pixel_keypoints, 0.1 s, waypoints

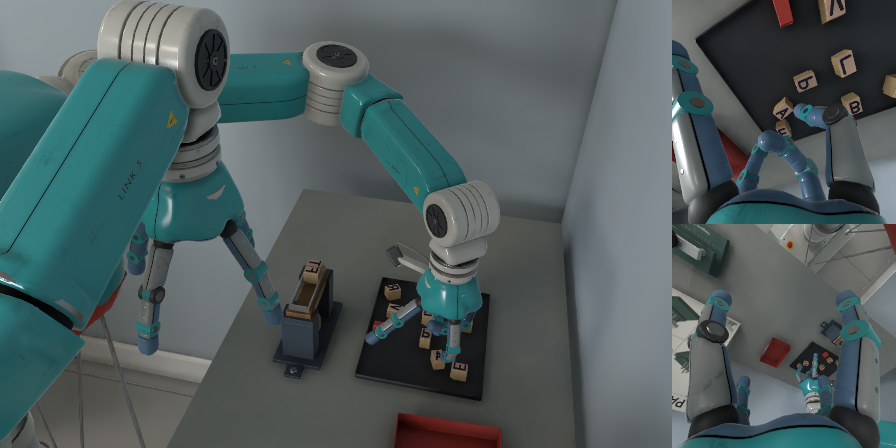R -118 56 575, -1 81 58, 44 -52 73, 126, tips 0 -73 123, 72 0 123, 0 72 123, -72 0 123. L 146 161 897, -1 81 58, -10 -58 81, 33, tips 0 23 123, 99 0 106, 0 -23 123, 17 0 87. Camera 704, 0 -81 -58

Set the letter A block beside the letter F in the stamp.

R348418500 L612592515599670511606708516t500500500i499500499m500500500r500500500
